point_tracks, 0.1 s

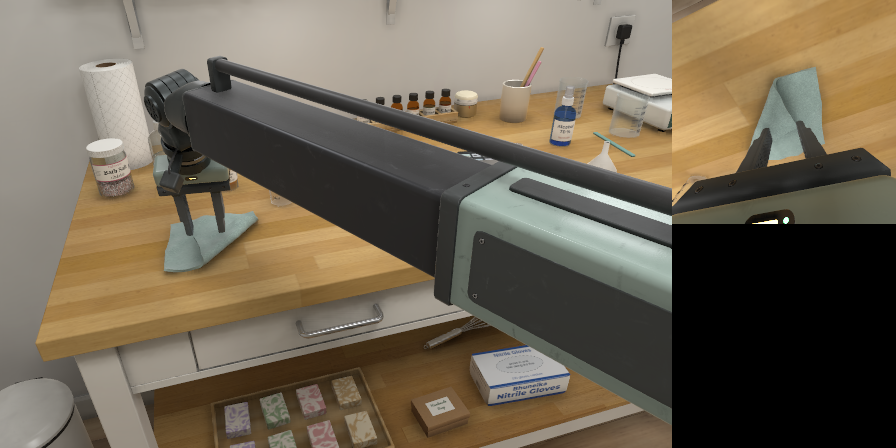R -228 2 918, -2 69 73, -99 10 -12, 43. Camera 1407, -4 -86 -51
0: (191.9, 171.9, 0.831)
1: (222.4, 222.1, 0.922)
2: (185.7, 225.6, 0.914)

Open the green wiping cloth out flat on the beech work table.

0: (183.6, 173.3, 0.824)
1: (215.1, 222.5, 0.917)
2: (178.2, 225.5, 0.910)
